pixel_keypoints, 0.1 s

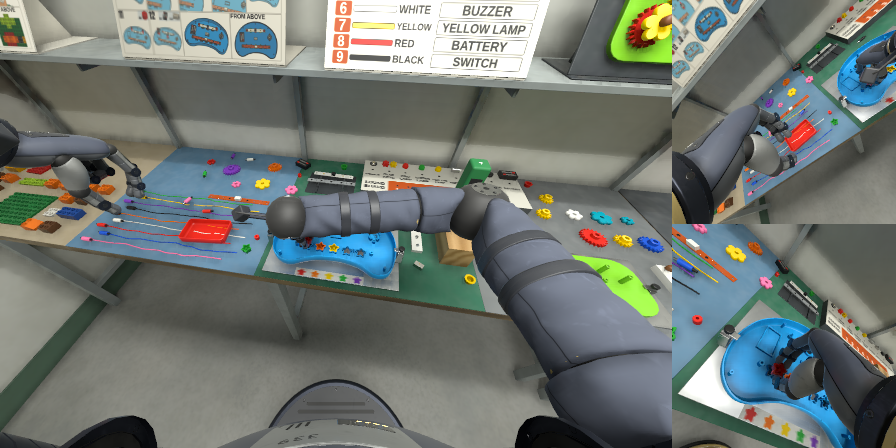R -76 39 599, 0 66 75, 17 -74 65, 18, tips 15 30 124, 24 63 126, 6 62 125, -10 41 61, -22 40 55. L -360 -43 390, 0 66 75, -24 73 -64, 25, tips 16 -26 125, 24 -67 125, 7 -67 126, -10 -40 66, -21 -39 60. Base. Head 0 49. Camera 534, 0 -66 -75

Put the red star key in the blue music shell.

R465472503469527511471517495t500505499i499497499m500497499r500500500l500500500 L224358500275475496299446504t500501500i500500500m500501500r500500500l500500500 B500500500 E500499
